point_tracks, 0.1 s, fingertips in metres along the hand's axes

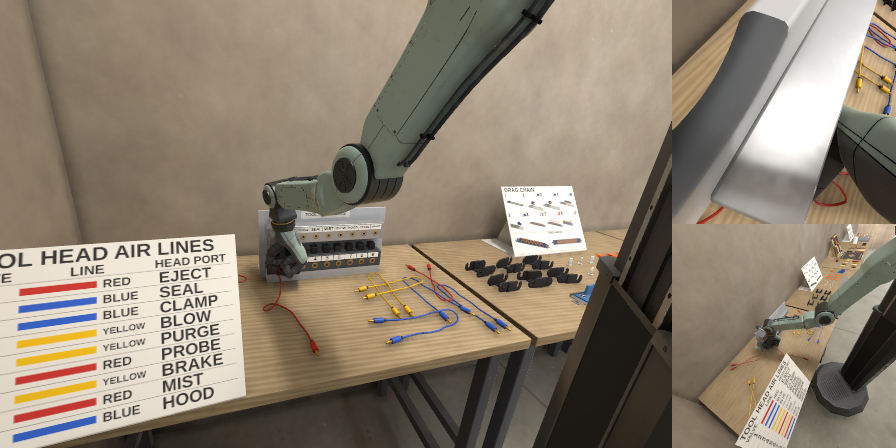R -180 152 910, -55 80 24, 81 45 37, 0, tips 20 43 128, 24 68 131, 8 54 76, -14 52 68. Base. Camera 491, 6 -94 -32
0: (296.3, 242.2, 0.881)
1: (272.6, 272.0, 0.906)
2: (278.5, 274.6, 0.914)
3 thumb: (0.020, 0.043, 0.128)
4 index: (0.024, 0.068, 0.131)
5 middle: (0.008, 0.054, 0.076)
6 ring: (-0.014, 0.052, 0.068)
base: (0.000, 0.000, 0.000)

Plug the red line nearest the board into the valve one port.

0: (295.0, 240.6, 0.888)
1: (271.4, 270.1, 0.913)
2: (277.2, 272.7, 0.921)
3 thumb: (0.025, 0.062, 0.118)
4 index: (0.029, 0.048, 0.118)
